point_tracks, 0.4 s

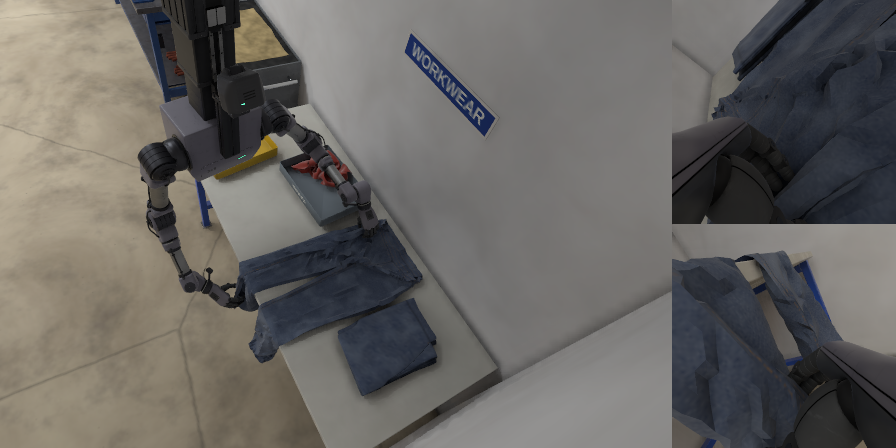R -430 310 1887, 69 -2 72, 48 76 -43, 42, tips 15 15 125, 23 72 125, 5 73 125, -13 73 122, -34 77 109. L 127 34 1961, -10 48 87, -47 -79 39, 37, tips 15 -18 125, 23 -71 126, 5 -70 125, -13 -70 122, -33 -69 109. Base. Camera 2415, 16 -56 -81
0: (216.0, 295.4, 1.800)
1: (237.3, 285.9, 1.901)
2: (242.4, 297.4, 1.874)
3: (0.015, 0.015, 0.125)
4: (0.023, 0.072, 0.125)
5: (0.005, 0.073, 0.125)
6: (-0.013, 0.073, 0.122)
7: (-0.034, 0.077, 0.109)
10: (366.2, 217.5, 1.857)
11: (359.0, 225.4, 1.972)
12: (365.0, 235.1, 1.950)
13: (0.015, -0.018, 0.125)
14: (0.023, -0.071, 0.126)
15: (0.005, -0.070, 0.125)
16: (-0.013, -0.070, 0.122)
17: (-0.033, -0.069, 0.109)
base: (0.000, 0.000, 0.000)

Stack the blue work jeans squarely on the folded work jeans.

0: (216.0, 295.4, 1.800)
1: (237.9, 287.2, 1.898)
2: (241.8, 296.0, 1.877)
3: (0.015, 0.023, 0.125)
4: (0.022, 0.064, 0.125)
5: (0.005, 0.064, 0.125)
6: (-0.013, 0.065, 0.122)
7: (-0.033, 0.068, 0.109)
10: (366.3, 217.6, 1.857)
11: (359.9, 226.8, 1.969)
12: (364.1, 233.7, 1.954)
13: (0.015, -0.027, 0.125)
14: (0.021, -0.061, 0.126)
15: (0.005, -0.062, 0.126)
16: (-0.013, -0.062, 0.122)
17: (-0.031, -0.061, 0.109)
